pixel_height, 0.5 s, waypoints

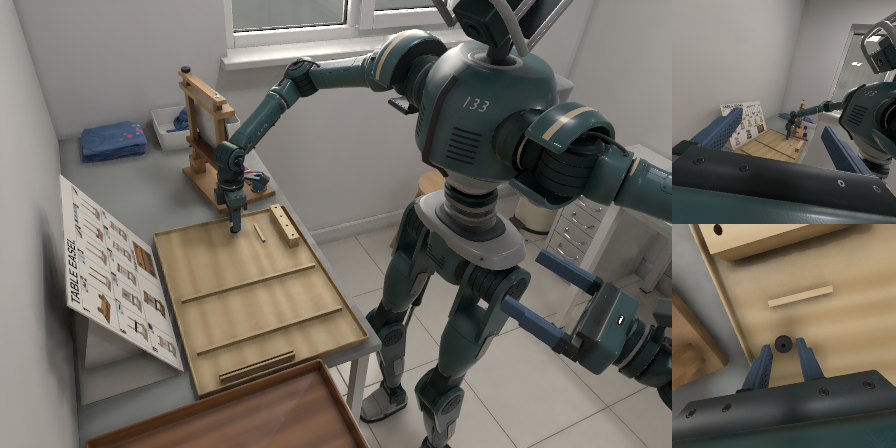R -229 837 1071, 0 100 0, 43 0 -91, 34. L 279 434 459, -77 -14 62, 63 0 78, 110. Base. Camera 876, 4 61 79, 100 -6 0

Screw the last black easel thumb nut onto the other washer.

R234227020 B500500500
